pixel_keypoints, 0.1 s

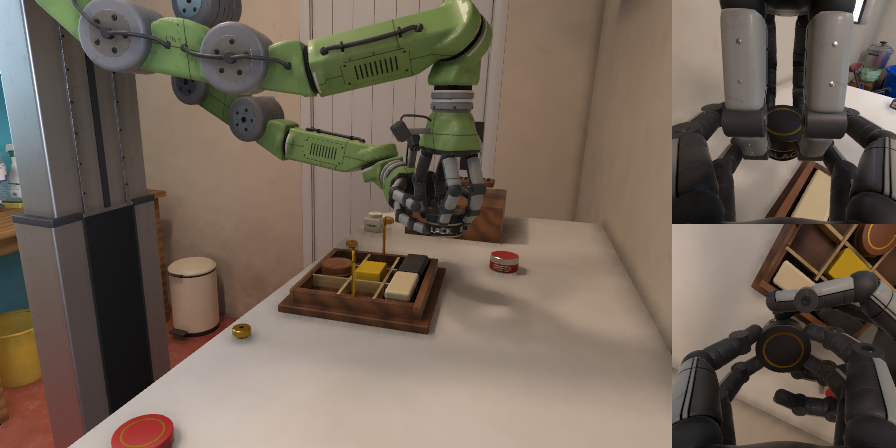R 165 -17 711, 0 97 26, -30 -25 92, 40, tips 19 -28 146, 18 28 146, -18 28 146, -18 -30 146. L 163 -16 716, 30 42 -86, -95 8 -30, 86, tips 18 51 147, 18 -51 147, -18 -33 151, -18 31 151. Base. Camera 333, 0 -97 -26

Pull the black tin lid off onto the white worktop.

R613359499615483509600474490t500512497i500484495m500484495r500518495 L571444500575488501633481499m500520496r500481496 B500500500
